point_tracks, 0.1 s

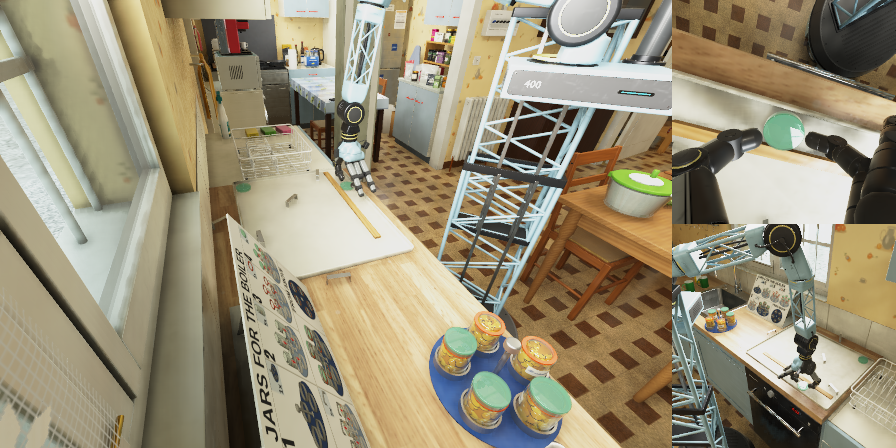R 47 -171 1224, -2 82 57, 58 47 -67, 53, tips 0 -39 162, 30 124 157, 0 37 164, -30 124 157. Camera 589, 2 -82 -57
0: (347.6, 153.1, 1.156)
1: (341.2, 177.9, 1.248)
2: (351.9, 184.6, 1.200)
3: (0.000, -0.039, 0.162)
4: (0.030, 0.124, 0.157)
5: (0.000, 0.037, 0.164)
6: (-0.030, 0.124, 0.157)

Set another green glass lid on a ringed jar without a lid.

0: (347.5, 155.2, 1.160)
1: (340.9, 179.7, 1.252)
2: (351.6, 186.6, 1.204)
4: (0.030, 0.123, 0.158)
6: (-0.030, 0.124, 0.158)
